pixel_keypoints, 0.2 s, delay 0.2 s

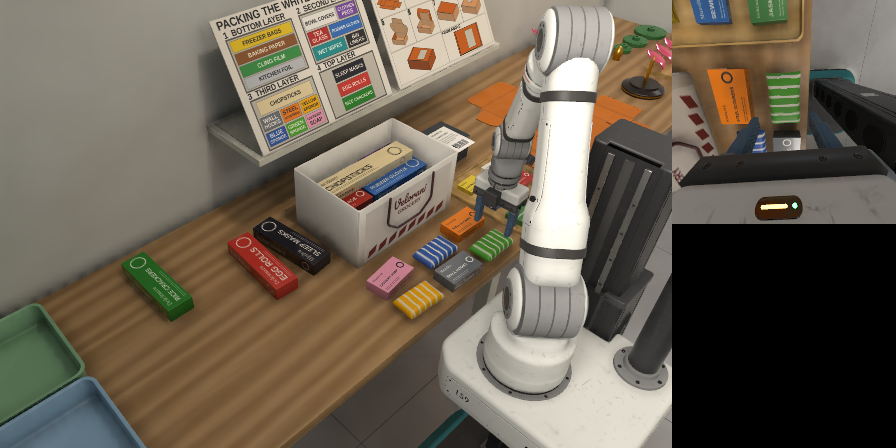R 367 -1 1374, 0 76 65, 71 46 -53, 70. Base. Camera 986, 0 -76 -65

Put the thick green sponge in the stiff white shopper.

R664454525640501523672527523 B500500500
